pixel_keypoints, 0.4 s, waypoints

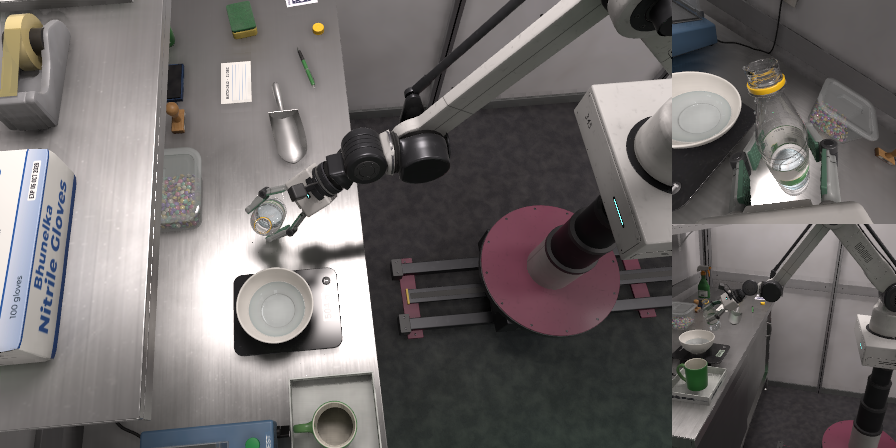R -145 -4 1014, -78 47 42, -56 -81 -14, 56. Base. Camera 1964, -1 -39 -92

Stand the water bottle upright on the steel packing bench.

R472434527435510495417469516
